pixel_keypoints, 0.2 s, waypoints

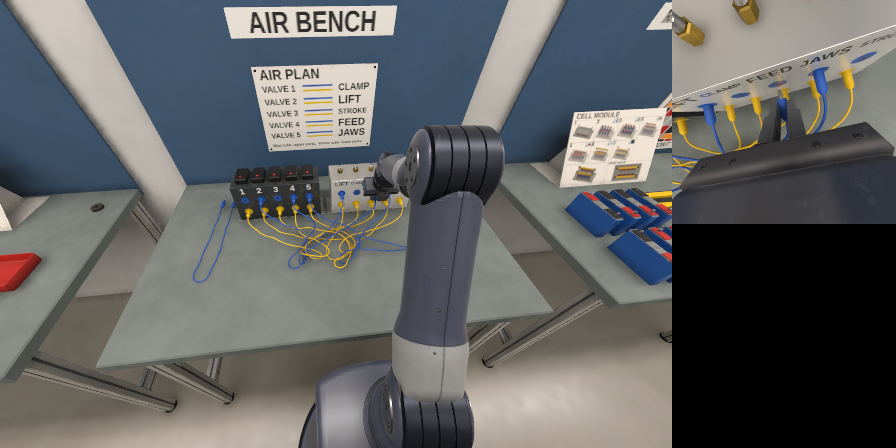R 136 -97 852, -5 23 97, 99 -8 7, 12. Base. Camera 657, 0 -69 -72

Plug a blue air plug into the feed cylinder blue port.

R546437502534458503540457502 B500500500
